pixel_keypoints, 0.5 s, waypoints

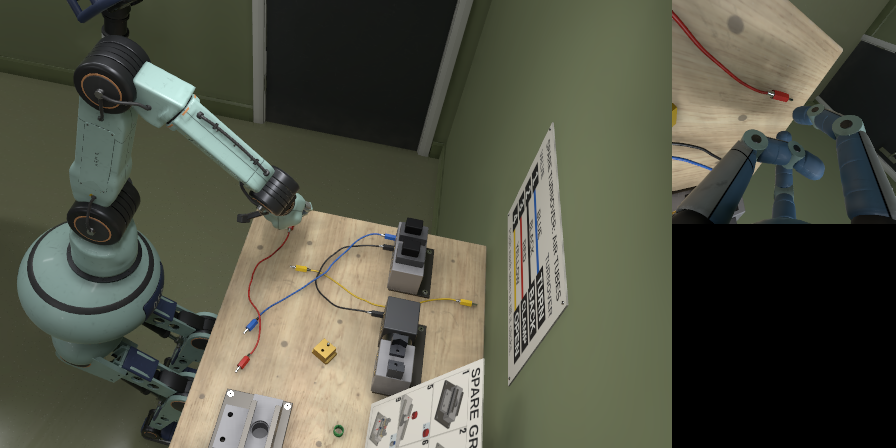R -109 -16 1402, 4 19 98, 23 -96 18, 29, tips 0 28 103, 17 9 146, -17 10 146. Camera 1137, 10 -64 -76

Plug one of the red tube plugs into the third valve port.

R447493539450524535455491536t500500500i500500500m500500500
